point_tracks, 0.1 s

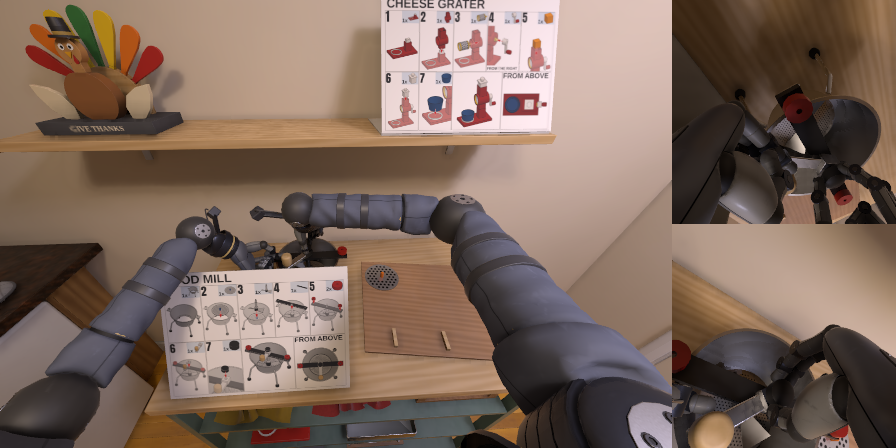R -90 67 674, -1 81 58, 5 -58 81, 20, tips 12 29 124, 23 62 124, 6 64 125, -10 42 56, -22 42 51. L -155 89 635, 92 -1 40, 24 -77 -58, 0, tips 21 -44 81, 17 -48 125, 6 -43 75, -10 -40 66, -22 -39 60. Base. Camera 642, 0 -81 -58
0: (302.0, 211.6, 0.604)
1: (303.9, 249.7, 0.658)
2: (306.1, 240.9, 0.690)
3: (0.012, 0.029, 0.124)
4: (0.023, 0.062, 0.124)
5: (0.006, 0.064, 0.125)
6: (-0.010, 0.042, 0.056)
7: (-0.022, 0.042, 0.051)
10: (233.8, 257.5, 0.588)
11: (280.5, 252.0, 0.630)
12: (279.8, 256.9, 0.641)
13: (0.021, -0.044, 0.081)
14: (0.017, -0.048, 0.125)
15: (0.006, -0.043, 0.075)
16: (-0.010, -0.040, 0.066)
17: (-0.022, -0.039, 0.060)
base: (0.000, 0.000, 0.000)

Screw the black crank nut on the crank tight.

0: (302.1, 211.6, 0.604)
1: (303.1, 247.5, 0.666)
2: (307.7, 242.9, 0.683)
3: (0.018, 0.043, 0.120)
4: (0.023, 0.059, 0.124)
5: (0.006, 0.057, 0.122)
6: (-0.010, 0.043, 0.056)
10: (233.8, 257.6, 0.587)
11: (280.6, 252.2, 0.629)
12: (279.9, 257.1, 0.641)
15: (0.006, -0.044, 0.075)
16: (-0.010, -0.040, 0.067)
